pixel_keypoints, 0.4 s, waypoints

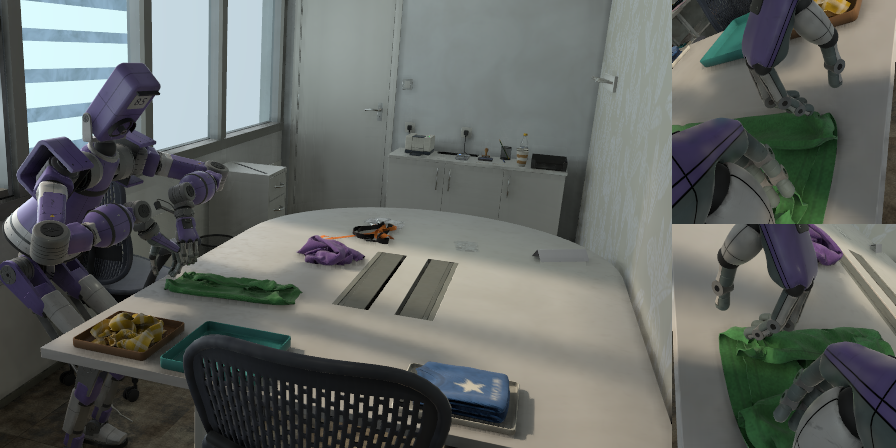R -541 150 2124, -14 97 22, 86 1 52, 31, tips 15 24 124, 21 70 125, 4 70 125, -12 71 121. L -509 117 2251, -11 94 33, -44 -34 83, 30, tips 15 -25 124, 21 -70 125, 4 -70 125, -12 -71 122. Base. Camera 782, 6 -96 -26

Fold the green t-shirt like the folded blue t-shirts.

R328525495325583499340573506t500499500i500499500m500500500r500500500 L355505518355555511354560503t500501500i500500501m500500500r500500500 B500500500
